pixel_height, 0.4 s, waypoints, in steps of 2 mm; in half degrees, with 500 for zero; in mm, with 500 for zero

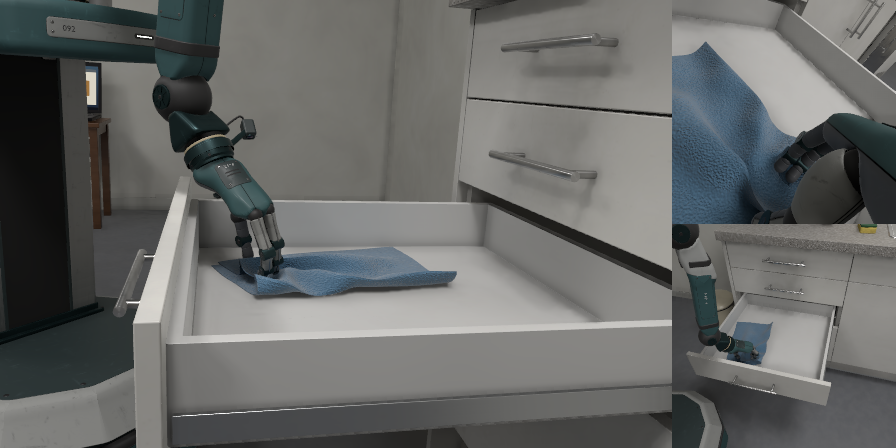R -92 235 755, 15 97 19, 60 7 -80, 44, tips 15 17 124, 21 76 126, 4 76 126. Camera 738, 1 23 97, 100 -5 0

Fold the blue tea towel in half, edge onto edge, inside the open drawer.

R253222279495478520501t500499500i500500500m500500500
